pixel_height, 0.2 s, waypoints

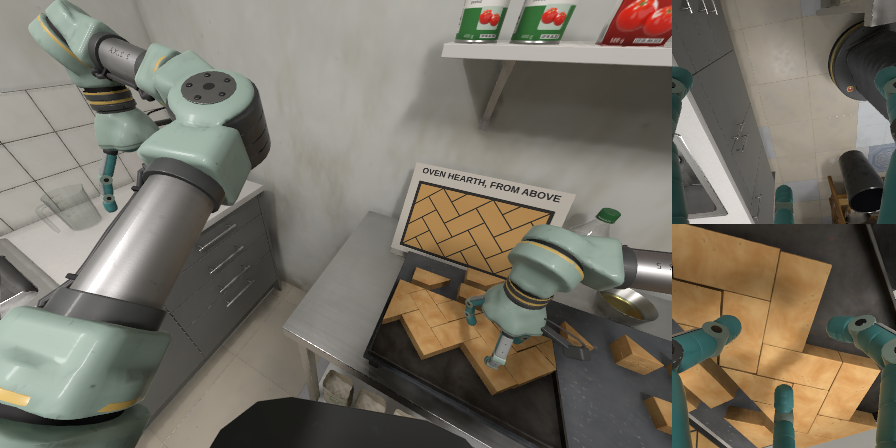R 316 485 233, 7 100 0, -100 7 2, 75, tips 0 -46 147, 39 23 147, -39 23 146. L -364 250 430, 0 100 0, 99 0 -14, 142, tips 0 82 147, 71 -41 147, -71 -41 147. Base. Camera 629, 0 63 78, 100 0 0

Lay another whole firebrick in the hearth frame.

R491329145500526500501t500500500i500500500m500500500 L157186379500500500500 B500500500
